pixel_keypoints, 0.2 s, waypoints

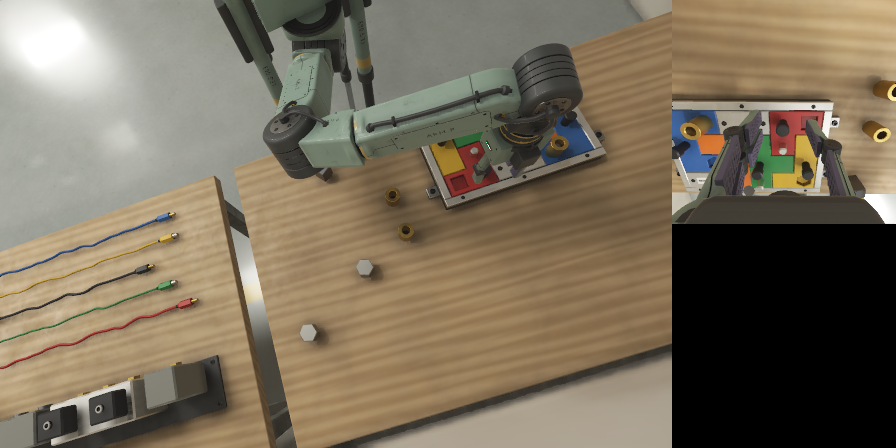R 298 -101 682, 17 29 94, -94 32 7, 56. Base. Camera 769, -16 -29 -94

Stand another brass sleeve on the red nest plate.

R650391501655426501616446501
